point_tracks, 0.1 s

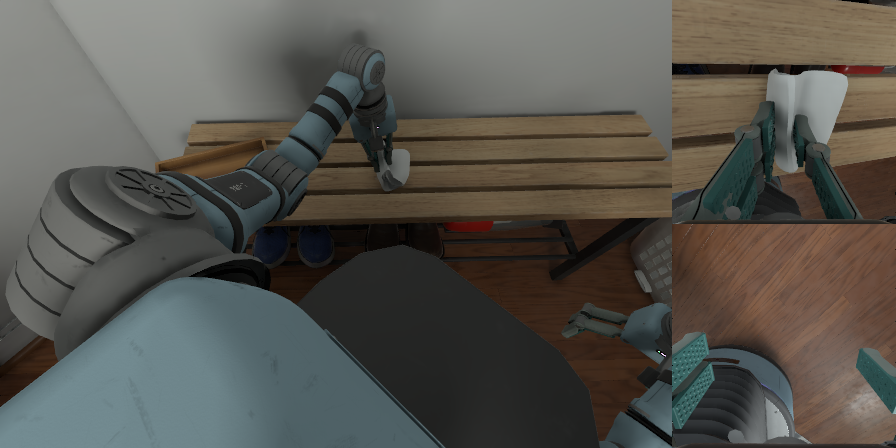R 450 216 551, 1 51 86, 72 59 -35, 120. L 100 -144 733, 26 47 84, 96 -18 -19, 15. Camera 1078, -1 -50 -86
0: (669.6, 339.0, 0.447)
1: (566.2, 324.1, 0.576)
2: (652.0, 386.4, 0.526)
10: (371.6, 117.3, 0.631)
11: (388.6, 155.8, 0.729)
12: (372.8, 159.3, 0.736)

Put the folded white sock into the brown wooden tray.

0: (669.7, 339.1, 0.447)
1: (566.2, 324.1, 0.576)
2: (652.0, 386.4, 0.526)
10: (376.4, 103.4, 0.605)
11: (392.5, 145.5, 0.703)
12: (378.6, 148.8, 0.709)
